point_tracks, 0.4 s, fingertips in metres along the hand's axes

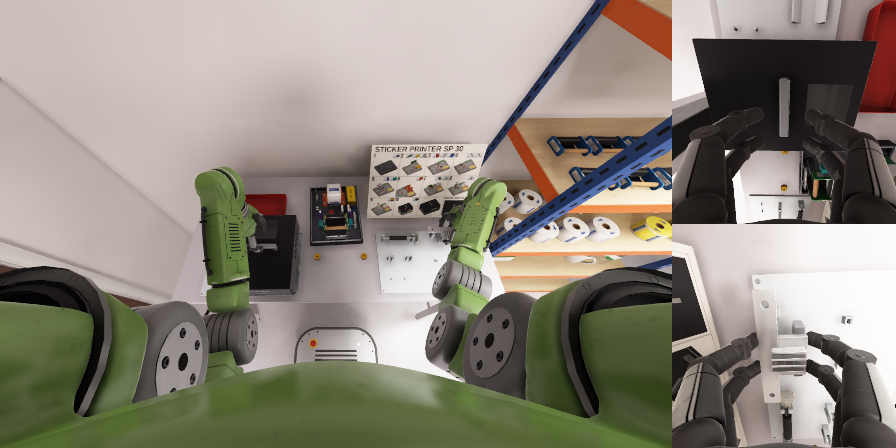R 432 36 860, 0 50 87, 0 87 -50, 47, tips 19 -33 147, 18 31 147, -18 31 146, -18 -33 146. L -253 45 708, 0 50 87, 0 -87 50, 46, tips 18 31 147, 18 -31 146, -18 -31 147, -18 31 146. Base. Head 0 60. Camera 824, 0 -50 -87
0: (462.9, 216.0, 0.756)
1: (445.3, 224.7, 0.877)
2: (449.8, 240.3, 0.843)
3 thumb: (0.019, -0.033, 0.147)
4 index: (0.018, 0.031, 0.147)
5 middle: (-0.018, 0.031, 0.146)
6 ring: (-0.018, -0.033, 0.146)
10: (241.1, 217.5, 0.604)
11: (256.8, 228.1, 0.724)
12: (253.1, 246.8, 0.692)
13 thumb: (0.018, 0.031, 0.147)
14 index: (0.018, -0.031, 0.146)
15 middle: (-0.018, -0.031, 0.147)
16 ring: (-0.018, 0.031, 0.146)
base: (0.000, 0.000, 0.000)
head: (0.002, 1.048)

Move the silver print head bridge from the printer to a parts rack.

0: (462.4, 217.4, 0.760)
1: (445.4, 227.5, 0.877)
2: (448.9, 239.7, 0.851)
3 thumb: (0.019, -0.007, 0.139)
4 index: (0.018, -0.005, 0.132)
5 middle: (-0.018, -0.004, 0.132)
6 ring: (-0.018, 0.004, 0.133)
10: (241.0, 217.5, 0.604)
11: (256.7, 228.0, 0.724)
12: (253.0, 246.9, 0.691)
14 index: (0.018, -0.032, 0.146)
15 middle: (-0.018, -0.032, 0.146)
